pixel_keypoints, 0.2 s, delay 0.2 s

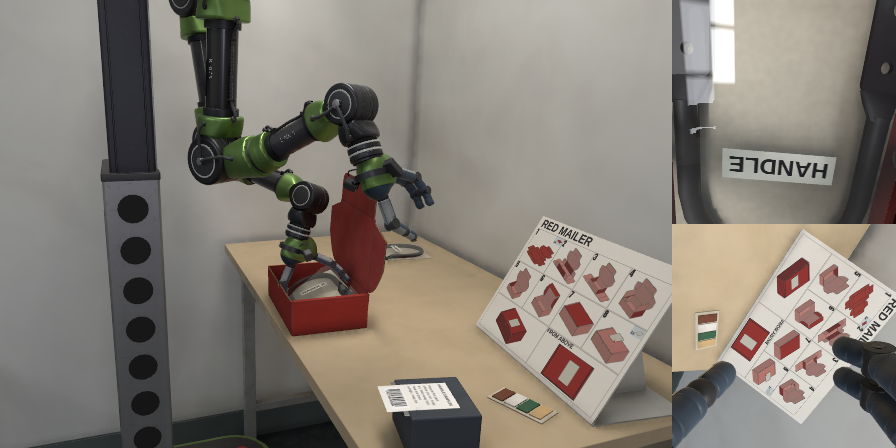R 148 -13 1048, 65 64 42, 34 -74 58, 65, tips 0 -42 145, 12 40 147, -12 41 147. L -54 168 1421, 33 91 24, -90 38 -21, 126, tips 0 82 140, 12 -85 140, -12 -86 139. Base. Camera 553, 2 -97 -24

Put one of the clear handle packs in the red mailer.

R539422500573516498585461501t500500500i500500500m500500500 L461539501t500465509i500531510m500528510 B500500500
